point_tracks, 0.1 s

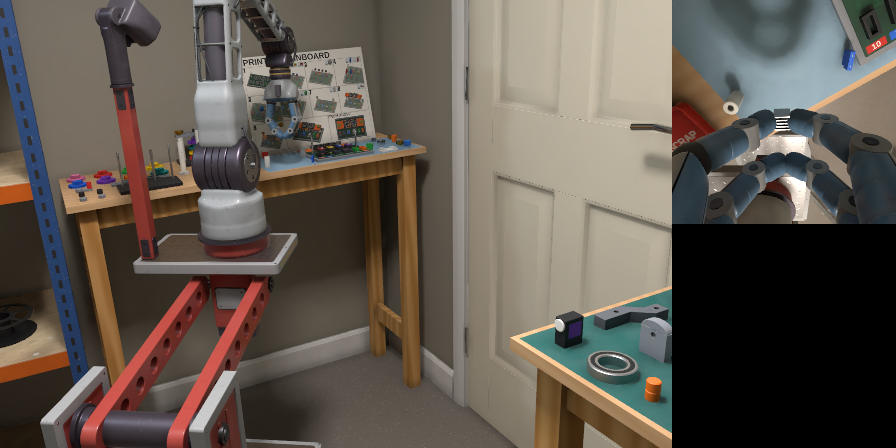R -146 -253 1813, 5 98 18, 99 -3 -13, 7, tips 18 -12 146, 18 10 147, -18 6 146, -18 -5 146. Base. Camera 1272, -6 -95 -32
0: (280.2, 89.4, 1.791)
1: (278.4, 133.1, 1.815)
2: (287.7, 132.7, 1.811)
3: (0.018, -0.012, 0.146)
4: (0.018, 0.010, 0.147)
5: (-0.018, 0.006, 0.146)
6: (-0.018, -0.005, 0.146)
base: (0.000, 0.000, 0.000)

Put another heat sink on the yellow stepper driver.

0: (288.2, 87.6, 1.810)
1: (286.9, 130.7, 1.837)
2: (293.5, 130.6, 1.831)
3: (0.018, -0.001, 0.142)
4: (0.018, -0.006, 0.139)
5: (-0.018, -0.008, 0.138)
6: (-0.018, 0.010, 0.138)
